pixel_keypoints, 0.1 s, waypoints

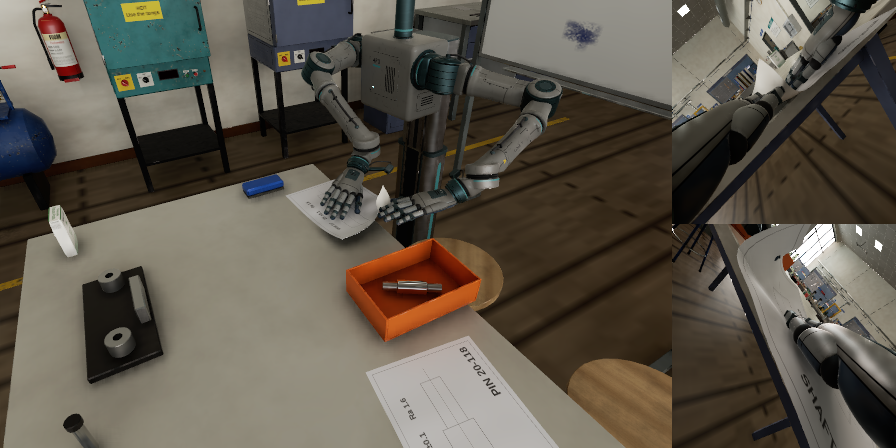R 26 -23 1149, -25 91 34, -29 27 -92, 26, tips 55 104 74, 27 141 91, 5 150 97, -17 142 93, -40 120 81. L 195 7 1061, -35 80 48, 92 18 36, 26, tips 56 -104 74, 26 -140 92, 5 -149 97, -18 -142 92, -39 -120 81. Camera 1492, -2 -81 -59

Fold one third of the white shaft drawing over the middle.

R519428501510483505506491499t501498504i500500500m500500500r500500500 L587455481572515483557508485t500501501i500500500m500500500r500500500l500501500
